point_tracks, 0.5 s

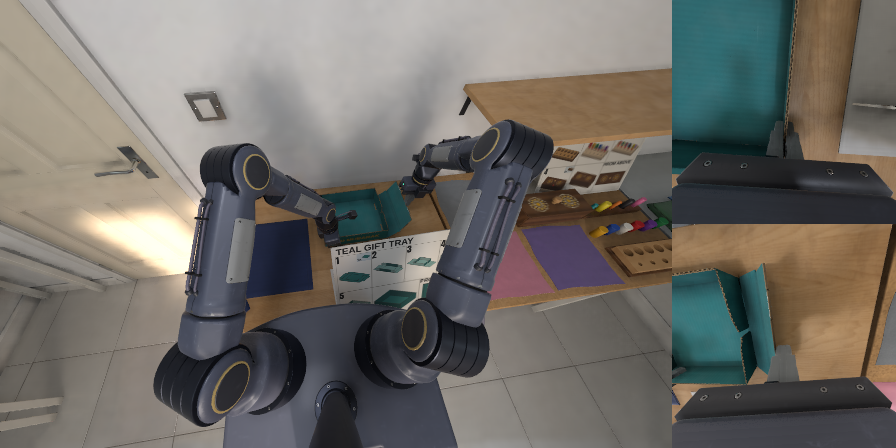R 274 -84 885, -12 54 83, 98 -7 18, 0. L 3 67 873, 21 49 85, 16 84 -52, 2. Base. Head -8 58. Camera 808, 0 -53 -85
0: (419.2, 179.3, 0.785)
1: (403.6, 201.2, 0.883)
2: (408.4, 201.0, 0.887)
10: (328.3, 225.5, 0.771)
11: (336.2, 243.1, 0.868)
12: (335.3, 237.9, 0.879)
base: (0.000, 0.000, 0.000)
head: (-0.138, 1.011)

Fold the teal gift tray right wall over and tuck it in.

0: (411.9, 178.3, 0.773)
1: (390.2, 200.5, 0.864)
2: (403.4, 200.6, 0.878)
10: (328.4, 225.7, 0.773)
11: (336.3, 243.1, 0.869)
12: (335.5, 238.5, 0.879)
head: (-0.140, 1.011)
